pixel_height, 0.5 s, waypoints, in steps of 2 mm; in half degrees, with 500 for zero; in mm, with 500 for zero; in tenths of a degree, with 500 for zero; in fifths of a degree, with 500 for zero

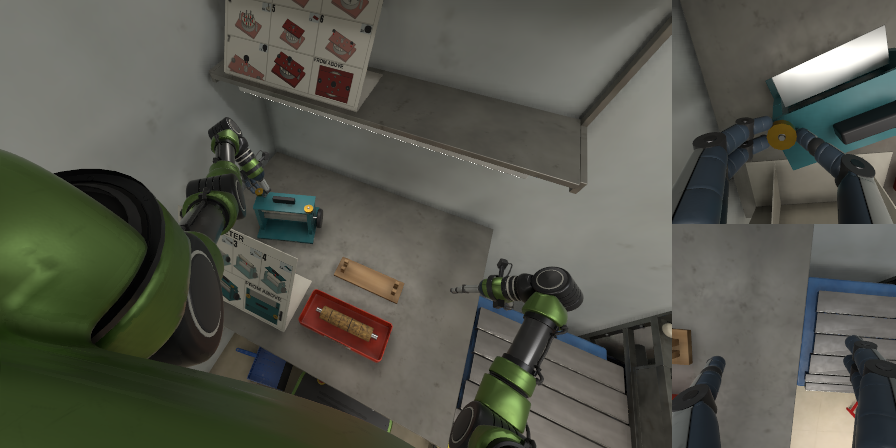R 426 805 260, 8 98 16, 96 -3 -27, 126, tips 0 -75 146, 12 74 147, -12 74 147. L -277 786 644, 1 100 0, 81 -1 -58, 25, tips 0 21 146, 12 -21 146, -12 -21 146. Base. Head 26 57. Camera 1808, 0 84 54, 100 0 0

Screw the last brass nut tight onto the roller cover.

R480296502 L259190511500500500518t500510500i500491500m500493501 B499499500 E499500
